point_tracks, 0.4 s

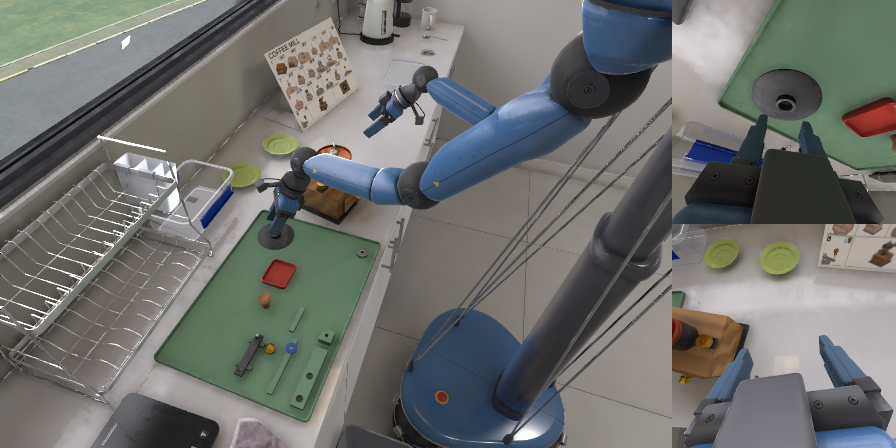R 114 -323 1345, -65 43 63, 20 -70 69, 94. L -176 -1 1161, -45 68 58, 19 70 -69, 46. Base. Camera 1737, 1 -70 -71
0: (397.9, 100.3, 1.270)
1: (367.5, 132.7, 1.306)
2: (372.7, 113.9, 1.384)
10: (288.5, 191.6, 1.092)
11: (273.0, 231.2, 1.139)
12: (271.1, 214.7, 1.184)
base: (0.000, 0.000, 0.000)

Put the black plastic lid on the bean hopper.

0: (397.9, 100.2, 1.270)
1: (367.5, 132.7, 1.306)
2: (372.7, 113.8, 1.384)
10: (288.9, 193.4, 1.096)
11: (273.3, 232.8, 1.143)
12: (271.4, 216.2, 1.188)
